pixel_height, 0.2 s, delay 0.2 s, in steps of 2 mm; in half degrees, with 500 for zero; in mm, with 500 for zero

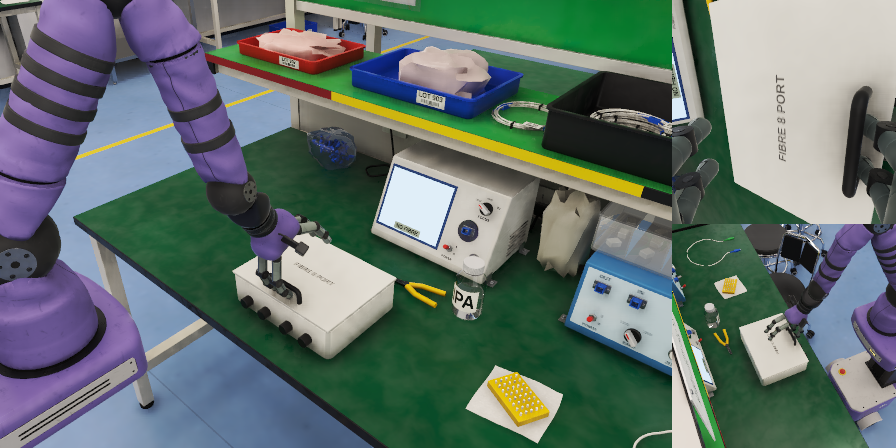R -69 626 839, 36 84 40, -56 54 -63, 110, tips 18 -63 147, 18 63 147, -18 63 147, -18 -63 147. Camera 1504, 0 54 84, 100 0 0

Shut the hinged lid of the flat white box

R297262438499500501500t500500500i500500500m500500500r500500500
